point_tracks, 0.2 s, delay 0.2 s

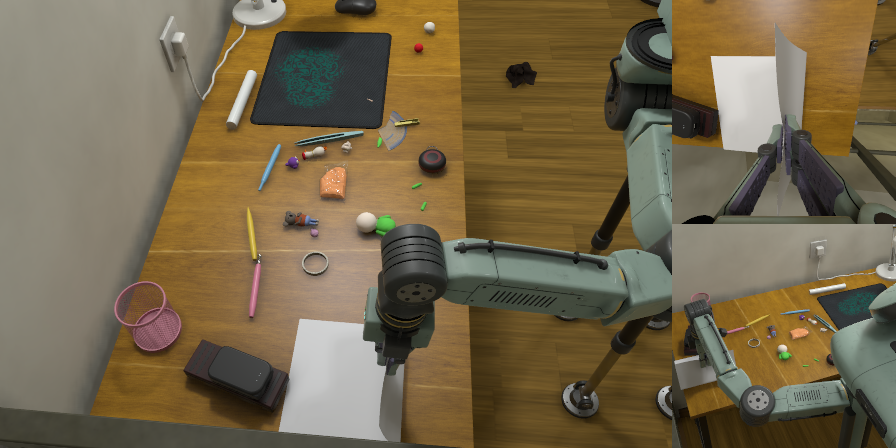R 74 189 830, -4 59 81, 99 11 -3, 1. Camera 888, -7 -60 -79
0: (397.4, 316.7, 0.733)
1: (379.4, 354.2, 0.831)
2: (394.1, 356.0, 0.830)

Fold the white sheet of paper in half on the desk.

0: (331.0, 319.6, 0.761)
1: (329.7, 357.5, 0.857)
2: (343.3, 358.5, 0.855)
